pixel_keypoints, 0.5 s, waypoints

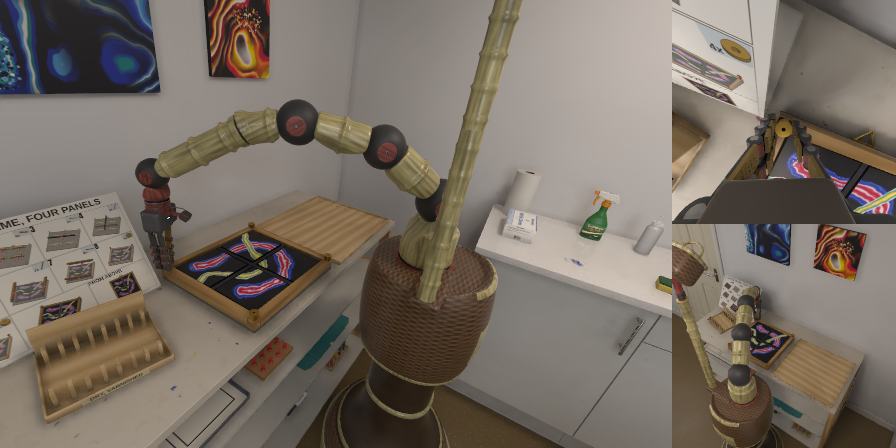R -519 112 975, -11 89 45, 10 -44 89, 23. Base. Camera 1515, 10 -89 -45

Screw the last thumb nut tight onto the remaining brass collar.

R326501500325554515337552484 B500500500
